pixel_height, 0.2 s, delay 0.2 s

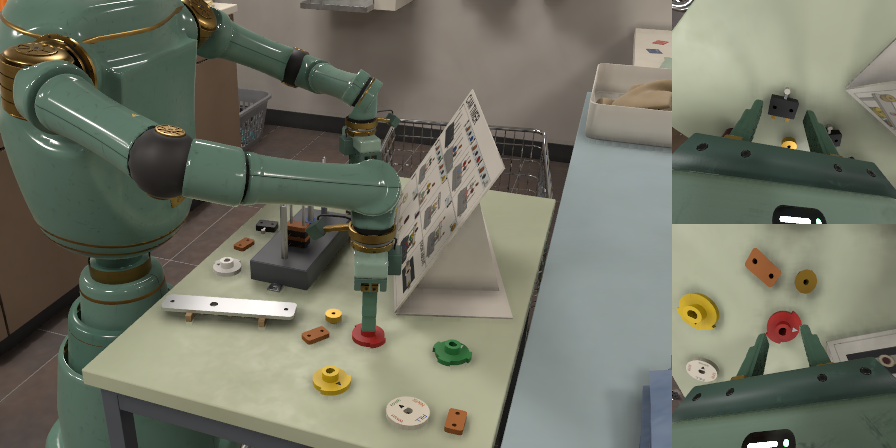R 54 618 944, -1 100 0, 5 0 100, 45. L 56 630 1480, 0 100 0, 35 0 -94, 57. Base. Camera 662, 0 44 90, 100 0 0

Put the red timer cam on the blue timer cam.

R368314041500500500500 L359183032 B500500500
